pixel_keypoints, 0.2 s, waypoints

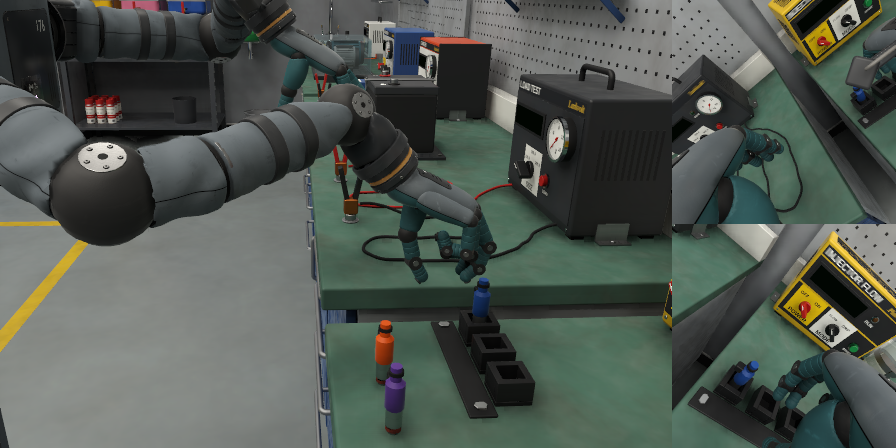R 126 54 709, 7 93 37, 100 -9 4, 35, tips 15 22 124, 24 72 125, 6 72 125, -10 40 66, -21 39 59. L -24 -139 851, -1 93 36, -100 1 -7, 96, tips 15 12 123, 21 -106 124, 4 -106 125, -13 -107 122, -28 -104 102. Camera 426, 1 -93 -36

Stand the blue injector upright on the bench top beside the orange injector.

R633414543610558541655552540t500500500m500500500r500500500l500500500 L483220500441352500523352500
